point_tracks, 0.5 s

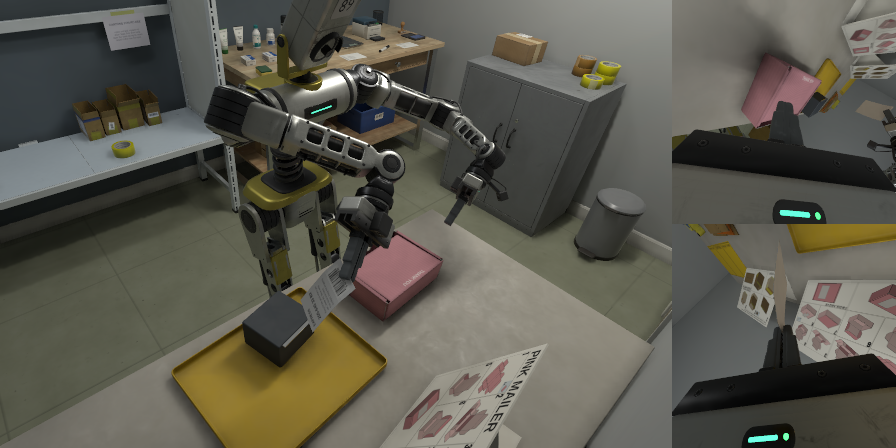R 21 84 718, -33 89 -31, 58 45 67, 1. L 304 -10 1131, -55 84 -5, -22 -20 -96, 0. Base. Camera 1684, 4 -78 -62
0: (369.0, 210.4, 0.756)
1: (343.7, 270.2, 0.711)
2: (350.7, 274.8, 0.725)
10: (472.3, 182.0, 1.137)
11: (448.8, 218.5, 1.121)
12: (448.5, 220.0, 1.140)
base: (0.000, 0.000, 0.000)

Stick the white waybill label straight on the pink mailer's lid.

0: (362.4, 195.3, 0.785)
1: (370.1, 254.2, 0.727)
2: (373.6, 258.2, 0.750)
